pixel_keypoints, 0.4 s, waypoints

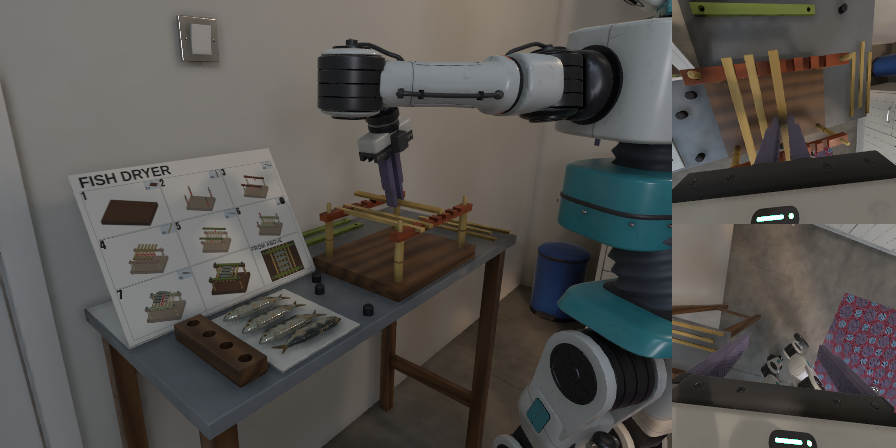R 734 -203 1098, 0 95 31, 82 17 -54, 128. L 132 -57 983, 21 84 50, 65 -50 57, 14. Base. Camera 412, 0 -95 -31

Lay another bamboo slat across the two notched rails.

R801303500 L550390501560460497555467505 B500500500
